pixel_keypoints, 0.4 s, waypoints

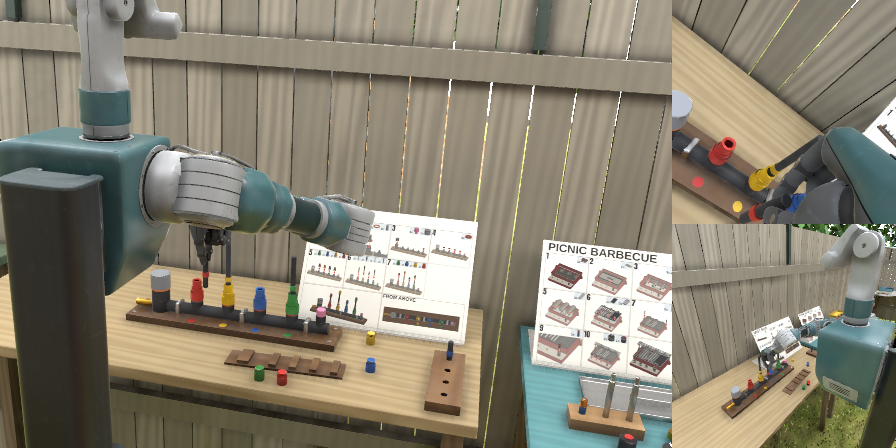R -288 73 1495, -5 94 33, 22 -31 92, 0, tips 17 36 124, 16 57 125, 7 45 63, -10 43 56, -22 42 51. Base. Camera 745, 5 -95 -30

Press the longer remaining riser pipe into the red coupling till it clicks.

R351459528351536525354532525t502529486i506471485m500499501r500500500l501499501 B500500500
